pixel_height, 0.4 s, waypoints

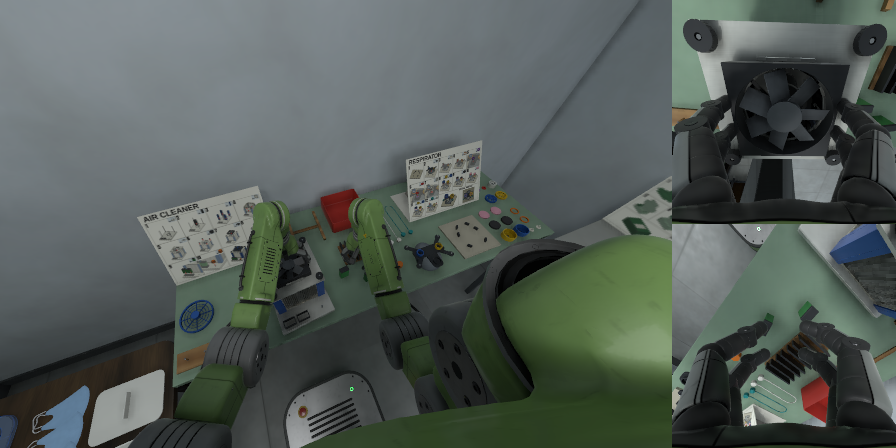R 79 717 405, 0 100 0, -92 0 40, 35, tips 18 -26 147, 18 25 146, -18 25 146, -18 -25 146. L -164 705 386, 0 100 2, 90 -1 43, 113, tips 18 65 148, 18 -64 147, -18 -64 147, -18 65 147. Base. Head -21 52. Camera 887, 0 78 62, 100 0 0

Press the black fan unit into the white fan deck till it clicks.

R358259169500500500499i500500500m500500500r500500500 L287262184500500500485t500463501i500557496m500558495r500439495 B500500500 E500500
